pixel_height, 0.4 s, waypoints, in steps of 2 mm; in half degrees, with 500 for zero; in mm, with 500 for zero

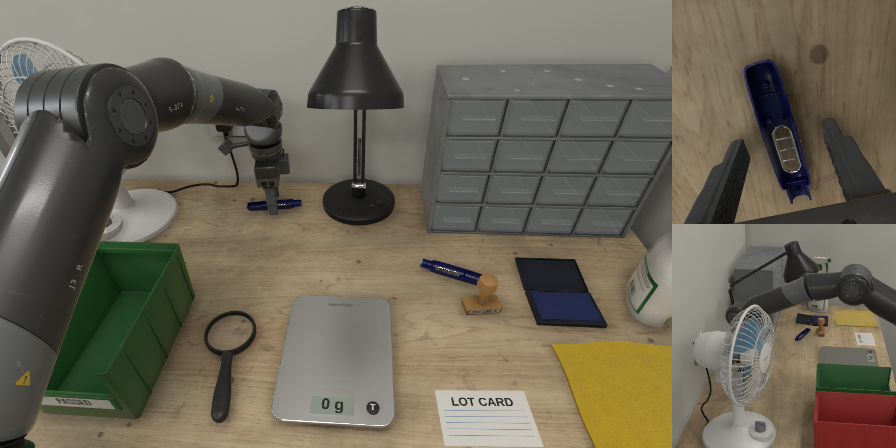R -159 535 751, -1 100 0, -7 0 100, 60. Camera 1376, -2 63 78, 100 3 0

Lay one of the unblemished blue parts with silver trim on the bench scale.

R273201418500500500462
